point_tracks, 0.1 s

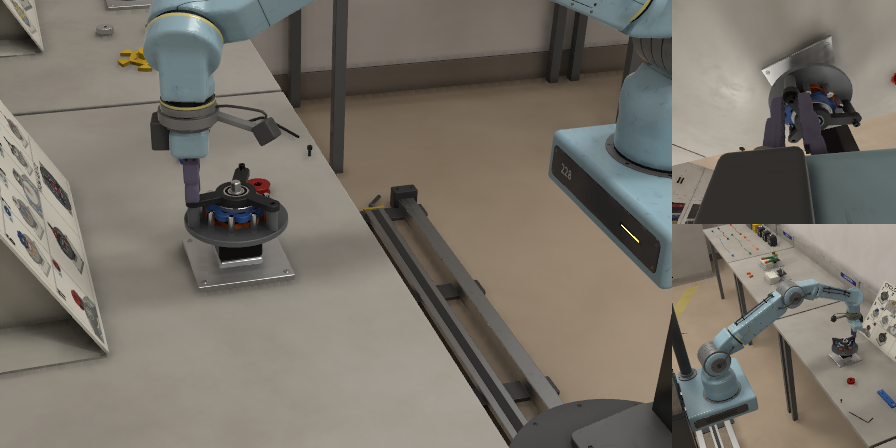R -170 -41 1327, -2 87 50, -6 -50 87, 15. Base. Camera 743, 2 -87 -49
0: (186.8, 95.1, 1.268)
1: (190.5, 195.8, 1.312)
2: (191.9, 182.0, 1.342)
base: (0.000, 0.000, 0.000)

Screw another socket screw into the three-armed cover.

0: (188.6, 95.2, 1.268)
1: (197.0, 195.3, 1.314)
2: (189.0, 182.4, 1.341)
